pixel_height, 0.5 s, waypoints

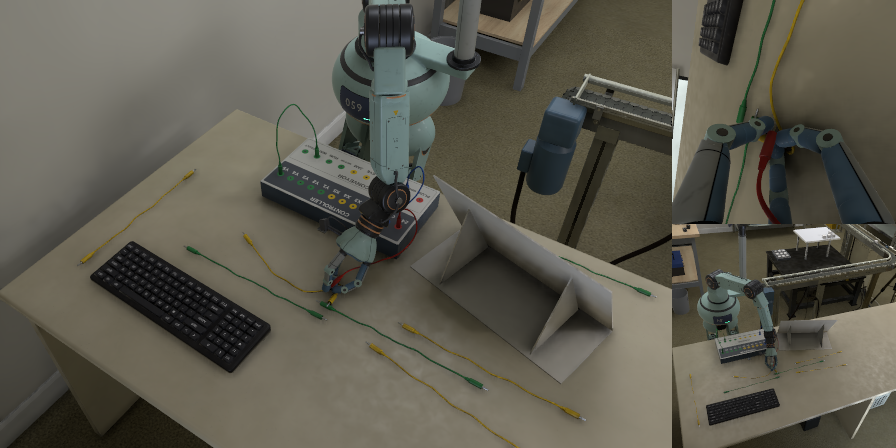R -13 1141 916, -51 72 -47, 53 69 49, 8, tips 0 -22 147, -2 -1 135, -11 -4 140. Base. Camera 1147, 0 71 70, 100 0 0

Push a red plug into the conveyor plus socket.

R332286002500500500505t500501500i482500485m513503495 B500500500
